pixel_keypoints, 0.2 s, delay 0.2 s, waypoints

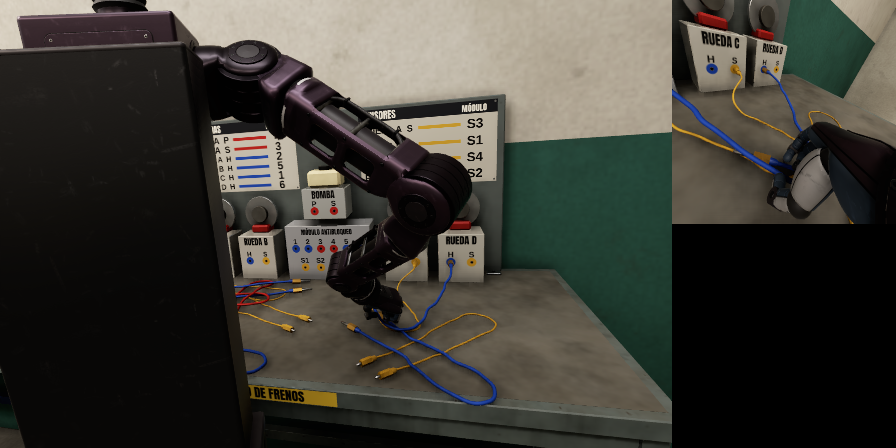R 101 206 842, -4 78 62, 97 -12 22, 8, tips 15 25 91, 14 55 92, 6 36 62, -8 34 56, -18 33 50. Base. Camera 423, -7 -97 -22

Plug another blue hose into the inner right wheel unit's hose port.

R551589503537645502552642503t500500500i500500500m500500500r500499499l501500500 B500500500
